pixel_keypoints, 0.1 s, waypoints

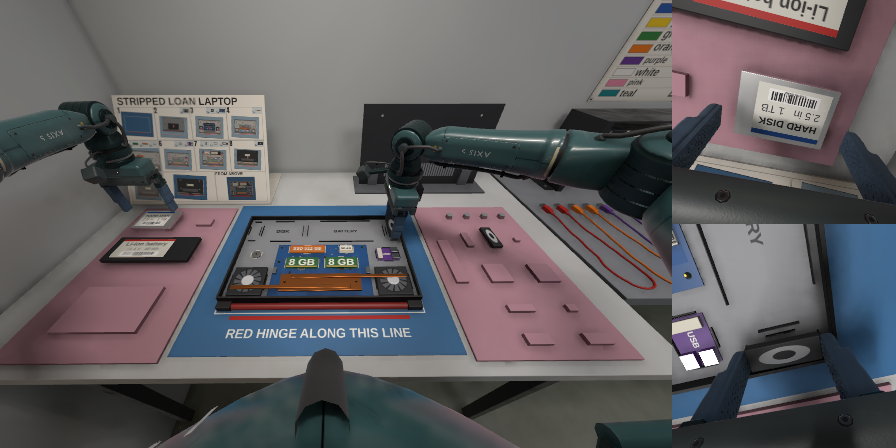R 141 -2 557, 0 73 68, -1 -68 73, 65. L -476 -46 571, 0 75 66, -100 1 0, 108. Base. Head -2 41. Camera 403, 0 -75 -66

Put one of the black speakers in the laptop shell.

R564441512558517517552486503 L284406498289472500339472499 B499500500 E501500
